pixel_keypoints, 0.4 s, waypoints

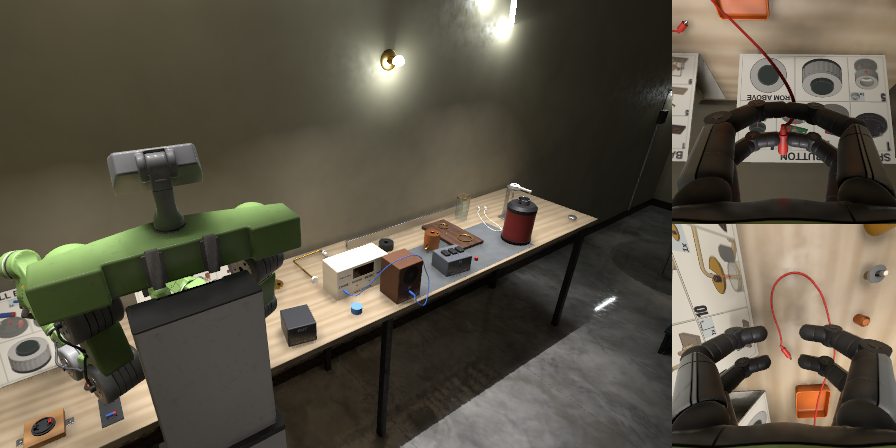R -617 328 1509, 8 87 48, 51 38 -77, 31, tips 18 -23 131, 18 23 131, -18 23 130, -18 -23 131. L -902 274 1288, -22 65 73, -85 24 -47, 0, tips 18 6 129, 18 -4 129, -18 -11 129, -18 10 129. Base. Camera 1085, -1 -89 -45

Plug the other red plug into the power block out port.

R307621492316652493320660502t500500500i500500500m500500500r500500500 L201598500207631498218626502t500489491i500518487m500518488r500482488 B500500500
